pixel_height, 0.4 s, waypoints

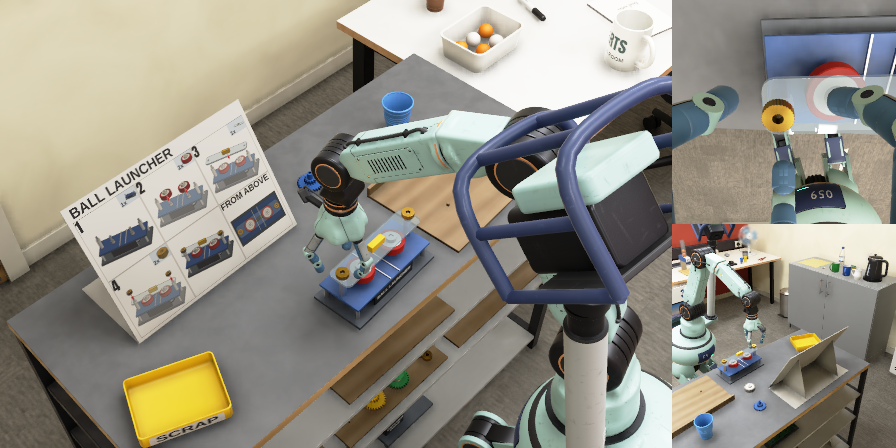R -11 1226 1007, 0 100 -1, 95 0 30, 65, tips 0 -42 147, 35 20 147, -35 20 147. Base. Camera 1367, -1 75 67, 100 2 0

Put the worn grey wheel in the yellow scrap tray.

R340203132500539500509t500497500i504502500m496502500 B500500500
